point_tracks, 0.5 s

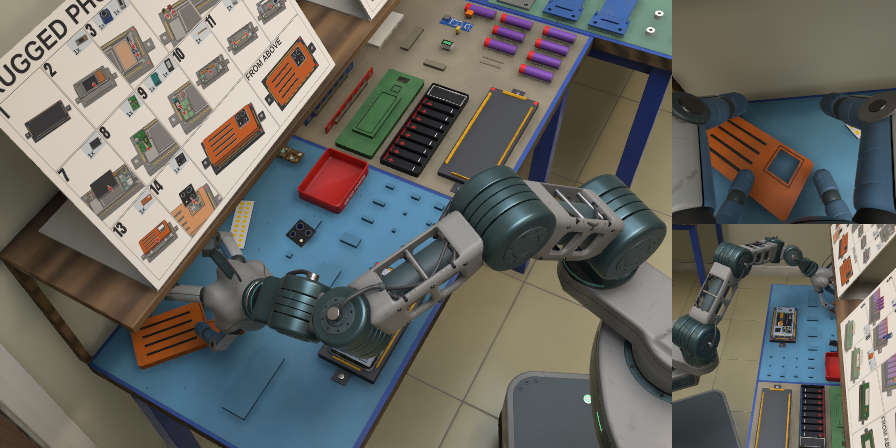R -197 96 1164, -59 -3 80, 80 4 59, 102, tips 0 -61 158, 61 0 157, 0 60 158, -61 0 158. Base. Camera 1061, -8 -58 -81
0: (244.2, 295.7, 1.067)
1: (166.5, 287.4, 1.127)
2: (240.0, 286.6, 1.200)
3: (0.000, -0.061, 0.158)
4: (0.061, 0.000, 0.157)
5: (0.000, 0.060, 0.158)
6: (-0.061, 0.000, 0.158)
base: (0.000, 0.000, 0.000)

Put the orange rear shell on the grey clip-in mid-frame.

0: (235.5, 264.4, 1.101)
1: (154.0, 317.0, 1.089)
2: (194.0, 285.6, 1.204)
3: (0.000, -0.063, 0.158)
4: (0.062, 0.000, 0.157)
5: (0.000, 0.062, 0.158)
6: (-0.063, 0.000, 0.158)
